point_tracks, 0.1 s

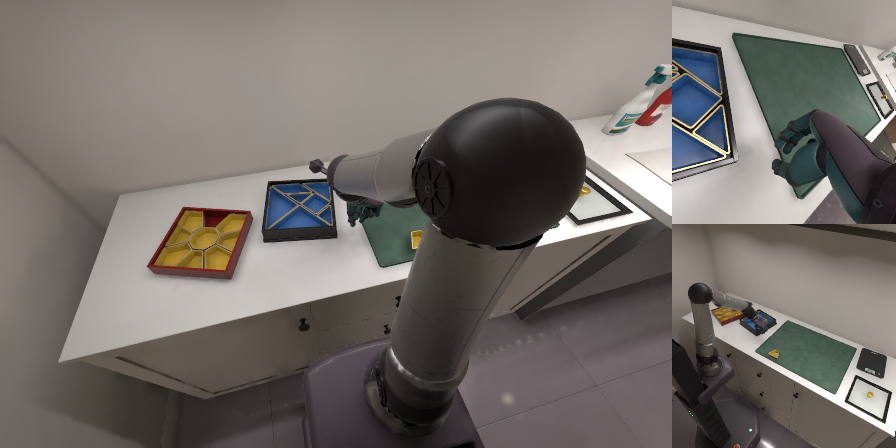R 57 -11 736, -10 72 69, 62 -50 61, 14, tips 15 32 124, 24 62 125, 6 61 125, -10 40 66, -22 39 60. Base. Camera 651, 0 -63 -77
0: (363.0, 183.4, 0.654)
1: (351.9, 221.9, 0.726)
2: (359.0, 215.9, 0.747)
3: (0.015, 0.032, 0.124)
4: (0.024, 0.062, 0.125)
5: (0.006, 0.061, 0.125)
6: (-0.010, 0.040, 0.066)
7: (-0.022, 0.039, 0.060)
base: (0.000, 0.000, 0.000)

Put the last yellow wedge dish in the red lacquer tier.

0: (398.8, 185.0, 0.650)
1: (383.3, 222.8, 0.724)
2: (390.5, 217.3, 0.743)
3: (0.015, 0.031, 0.124)
5: (0.006, 0.062, 0.125)
7: (-0.021, 0.039, 0.060)
